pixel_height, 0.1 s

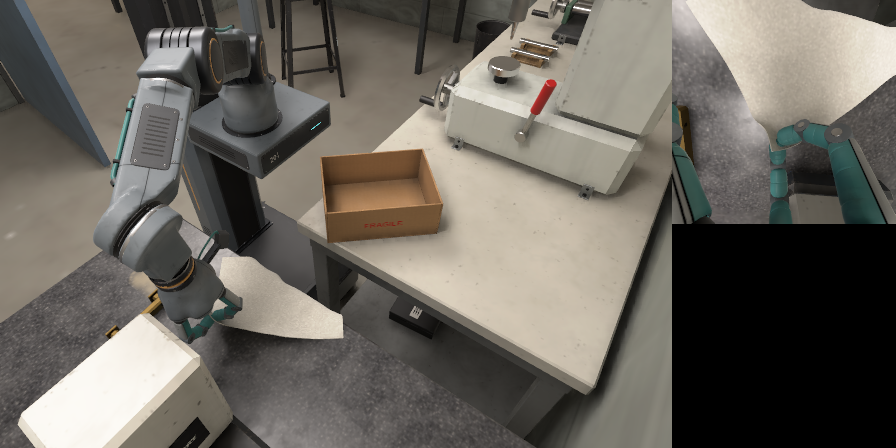R -216 623 364, 12 99 8, 57 0 -82, 70, tips 0 -115 124, 6 -2 131, -7 -4 130. Camera 771, -2 73 68, 100 3 0

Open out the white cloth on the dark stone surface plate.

R197331136499509500501t500500500i487498490m513500492
